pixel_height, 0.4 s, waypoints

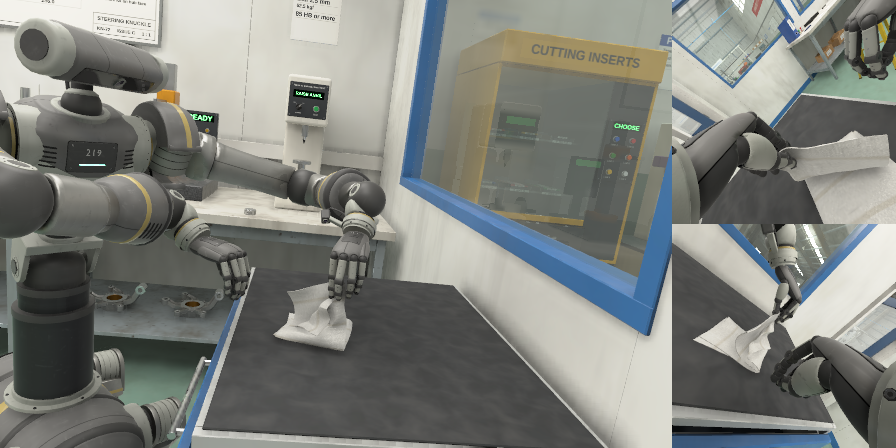R -141 306 810, 35 93 -13, 87 -37 -33, 0, tips 12 43 102, 21 40 103, 2 40 105, -10 42 102, -23 44 92. L 33 284 806, -5 98 -18, 24 19 95, 0, tips 13 -34 106, 18 -46 107, 5 -45 107, -11 -38 102, -23 -40 92. Camera 383, 2 20 98, 99 -12 0

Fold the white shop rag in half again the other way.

R237291077500500500501t497496501i500499499m500501501r500500500l500500500 L335291098500500500501t506459476i497524488m499515492r500500500l500500500
